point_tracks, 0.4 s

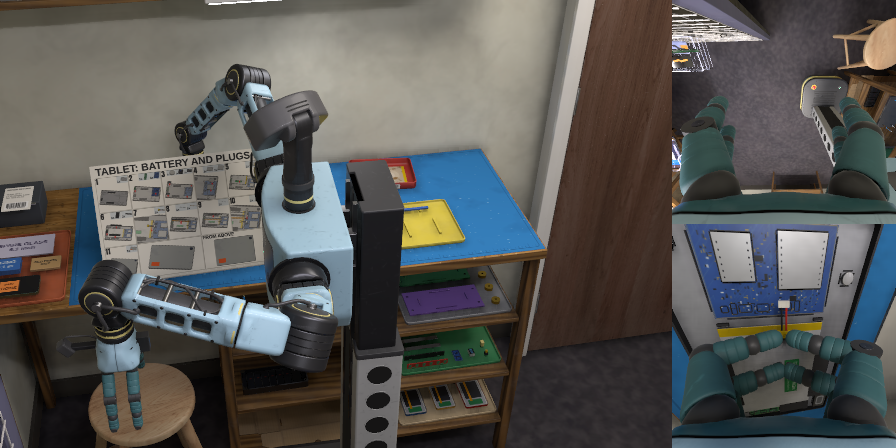R -394 -58 2408, 2 89 45, 18 44 -88, 2, tips 19 -9 110, 19 9 109, -19 6 107, -19 -6 108. L -343 276 1384, 0 81 59, -16 -58 80, 112, tips 19 66 131, 19 -66 131, -19 -66 131, -19 66 131. Base. Camera 2227, 1 -81 -59
0: (193.3, 164.1, 2.354)
1: (197.0, 201.2, 2.418)
2: (197.3, 204.4, 2.399)
3: (0.019, -0.009, 0.110)
4: (0.019, 0.009, 0.109)
5: (-0.019, 0.006, 0.107)
6: (-0.019, -0.006, 0.108)
10: (115.6, 337.4, 1.314)
11: (127.9, 362.1, 1.437)
12: (124.7, 421.4, 1.332)
13: (0.019, 0.066, 0.131)
14: (0.019, -0.066, 0.131)
15: (-0.019, -0.066, 0.131)
16: (-0.019, 0.066, 0.131)
base: (0.000, 0.000, 0.000)

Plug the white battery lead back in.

0: (192.0, 164.5, 2.355)
1: (195.6, 201.7, 2.418)
2: (195.8, 204.7, 2.401)
3: (0.019, -0.004, 0.106)
4: (0.019, 0.002, 0.104)
5: (-0.019, 0.002, 0.104)
6: (-0.019, -0.001, 0.104)
10: (115.6, 337.5, 1.314)
11: (127.9, 362.2, 1.437)
12: (124.7, 421.6, 1.332)
